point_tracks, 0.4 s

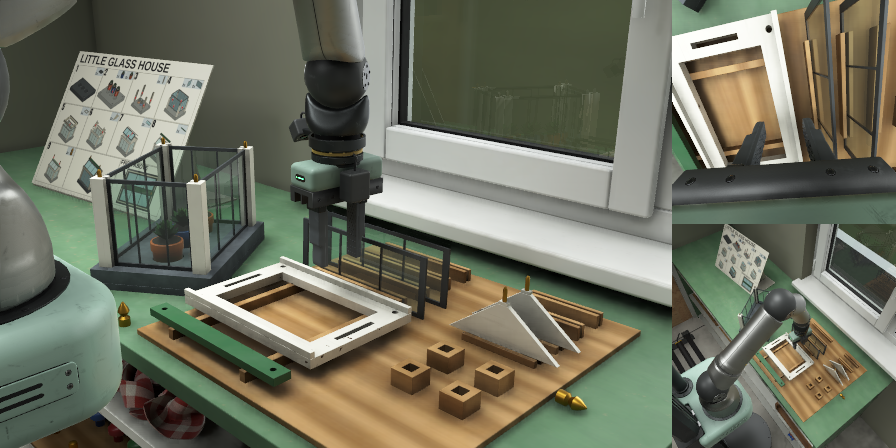R 2 35 964, 0 95 32, 78 -20 59, 44. Camera 1209, 0 -95 -32
0: (336.3, 159.0, 0.925)
1: (316.3, 256.2, 0.945)
2: (355.8, 245.0, 0.982)

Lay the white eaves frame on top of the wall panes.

0: (351.6, 173.0, 0.914)
1: (331.9, 272.5, 0.929)
2: (370.7, 257.9, 0.975)
